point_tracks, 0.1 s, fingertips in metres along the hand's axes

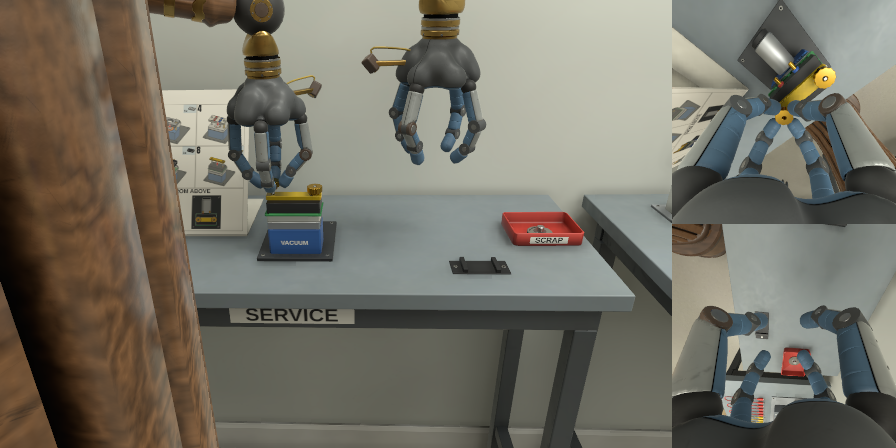R 167 -131 886, 2 90 43, 67 -33 67, 70, tips 0 -45 179, 44 0 179, 0 45 179, -45 0 179. L -115 -79 925, 2 90 43, 100 0 -6, 22, tips 0 21 177, 21 1 177, 0 -21 177, -21 0 178. Base. Camera 465, -2 -90 -43
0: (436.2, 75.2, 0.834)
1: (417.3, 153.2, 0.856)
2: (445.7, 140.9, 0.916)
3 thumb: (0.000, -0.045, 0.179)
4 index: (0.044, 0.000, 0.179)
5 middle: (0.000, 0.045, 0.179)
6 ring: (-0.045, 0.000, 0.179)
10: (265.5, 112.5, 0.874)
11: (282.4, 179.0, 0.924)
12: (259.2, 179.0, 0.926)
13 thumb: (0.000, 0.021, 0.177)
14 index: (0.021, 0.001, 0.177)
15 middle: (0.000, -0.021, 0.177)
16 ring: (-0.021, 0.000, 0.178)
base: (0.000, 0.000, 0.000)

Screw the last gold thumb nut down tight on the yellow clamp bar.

0: (436.2, 75.2, 0.834)
1: (417.3, 153.2, 0.856)
2: (445.6, 140.9, 0.915)
5 middle: (0.000, 0.044, 0.179)
6 ring: (-0.044, 0.001, 0.179)
10: (265.4, 113.7, 0.874)
11: (278.2, 180.1, 0.925)
12: (263.3, 180.1, 0.927)
13 thumb: (0.000, 0.010, 0.171)
14 index: (0.005, 0.001, 0.169)
15 middle: (-0.001, -0.005, 0.169)
16 ring: (-0.004, 0.000, 0.169)
